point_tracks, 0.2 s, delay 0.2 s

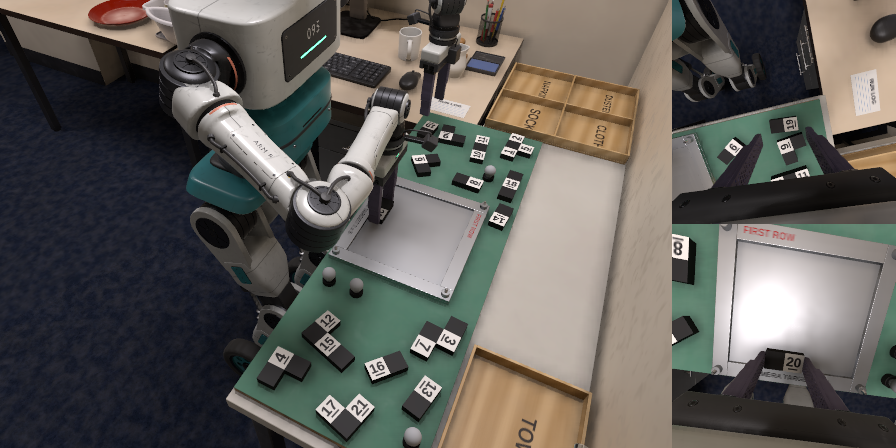R 101 -38 1072, 1 70 72, -46 64 -62, 66. L 250 -315 1246, 0 70 72, 54 -61 59, 79. Base. Camera 788, -1 -69 -72
0: (384.0, 163.5, 0.986)
1: (388.0, 194.1, 1.098)
2: (372.4, 218.0, 1.045)
10: (438.4, 57.6, 1.160)
11: (439.3, 92.8, 1.275)
12: (423.3, 110.2, 1.217)
base: (0.000, 0.000, 0.000)

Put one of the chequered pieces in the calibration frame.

0: (383.2, 165.1, 0.990)
1: (386.8, 196.0, 1.101)
2: (372.1, 218.6, 1.051)
